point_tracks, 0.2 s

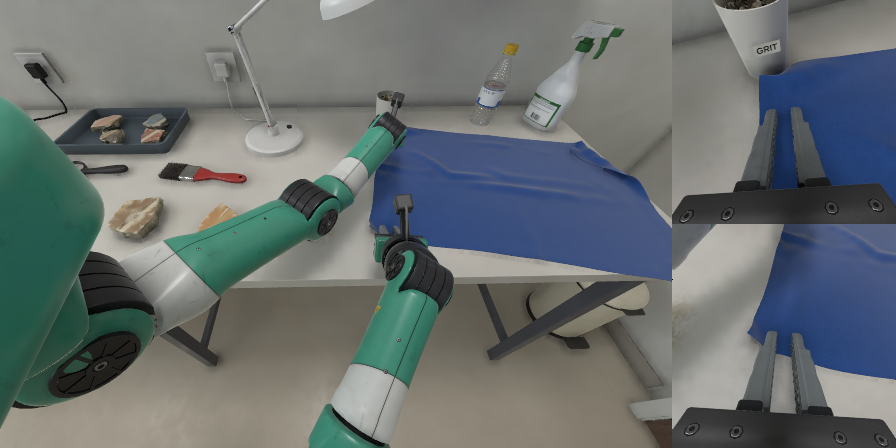R 111 14 554, 5 -23 97, 100 5 -4, 16. L 152 -243 770, 20 -24 95, 97 19 -16, 16. Base. Head 80 50. Camera 559, 0 -64 -77
0: (398.7, 248.1, 0.437)
1: (379.7, 229.4, 0.555)
2: (396.9, 230.2, 0.553)
10: (386.9, 136.0, 0.656)
11: (393.6, 139.9, 0.767)
12: (381.3, 138.2, 0.773)
base: (0.000, 0.000, 0.000)
head: (1.396, 0.874)

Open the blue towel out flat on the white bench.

0: (389.1, 250.6, 0.429)
1: (369.6, 235.3, 0.547)
2: (387.0, 235.7, 0.547)
10: (377.3, 134.8, 0.648)
11: (383.0, 142.8, 0.763)
12: (370.6, 141.4, 0.767)
